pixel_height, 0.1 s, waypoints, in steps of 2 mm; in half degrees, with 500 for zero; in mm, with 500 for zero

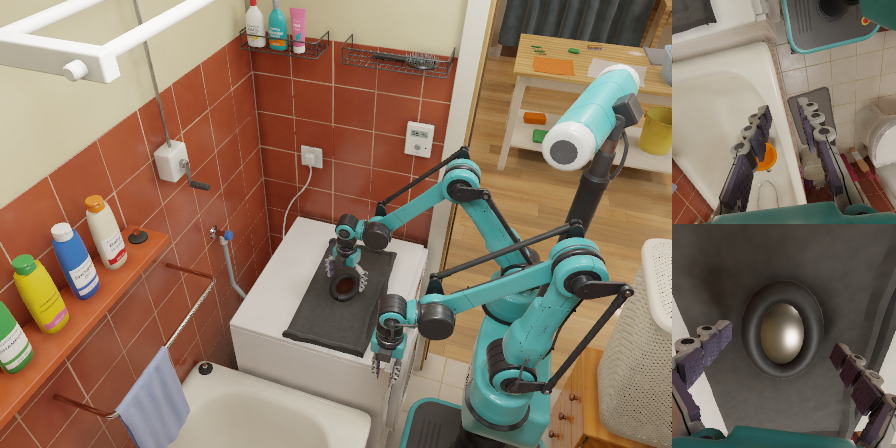R 43 1307 1233, 0 100 0, 84 0 -54, 116. L 140 1186 785, 0 100 0, 94 0 -33, 35. Camera 1350, 0 64 76, 100 -1 0

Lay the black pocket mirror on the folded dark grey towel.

R357269057500500500500 L384373082500500501500
